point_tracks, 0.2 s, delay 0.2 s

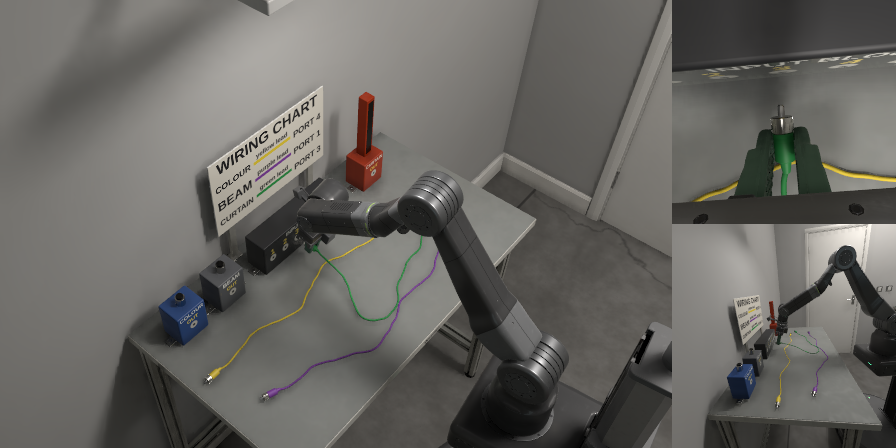R -62 56 1977, -20 52 83, 65 -56 51, 15. Camera 1571, 1 -67 -74
0: (319.7, 220.3, 1.878)
1: (306.5, 248.3, 1.968)
2: (315.6, 240.6, 1.986)

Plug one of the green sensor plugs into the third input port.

0: (316.1, 217.9, 1.889)
1: (305.2, 244.3, 1.983)
2: (310.3, 239.9, 1.994)
